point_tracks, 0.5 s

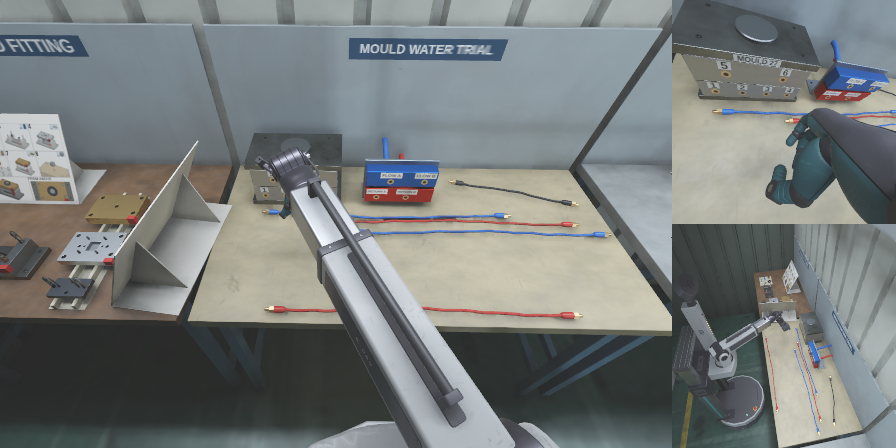R -118 -30 899, -35 71 61, 55 -37 75, 14, tips 17 25 104, 17 71 105, 6 36 87, -9 32 78, -19 32 70. Base. Camera 822, 0 -66 -75
0: (304.9, 177.3, 0.826)
1: (288.0, 214.2, 0.886)
2: (296.0, 210.0, 0.912)
3: (0.017, 0.025, 0.104)
4: (0.017, 0.071, 0.105)
5: (0.006, 0.036, 0.087)
6: (-0.009, 0.032, 0.078)
7: (-0.019, 0.032, 0.070)
base: (0.000, 0.000, 0.000)

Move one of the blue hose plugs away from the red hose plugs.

0: (345.6, 192.0, 0.888)
1: (331.4, 226.4, 0.954)
2: (334.7, 219.6, 0.980)
3: (0.017, 0.024, 0.104)
7: (-0.018, 0.033, 0.071)
